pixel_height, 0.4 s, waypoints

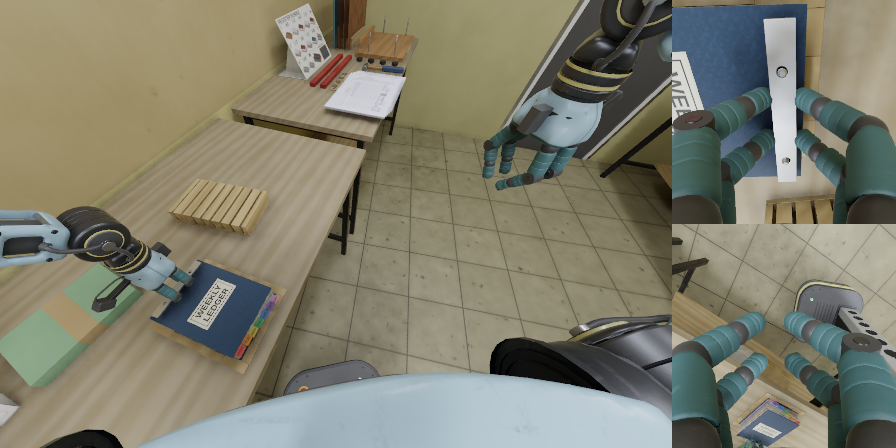R 290 256 288, 0 100 0, 34 0 -94, 12, tips 18 -21 131, 19 8 131, -19 8 131, -19 -21 131. L -368 502 190, 0 100 0, -92 0 38, 13, tips 18 14 131, 19 -16 131, -19 -13 131, -19 16 131. Base. Camera 572, 0 80 59, 100 0 0

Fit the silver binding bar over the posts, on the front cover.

R507176315500500500501i500500500m500500500r500500500 L176286069500500500519t500509500i500490500m500489500r500508500
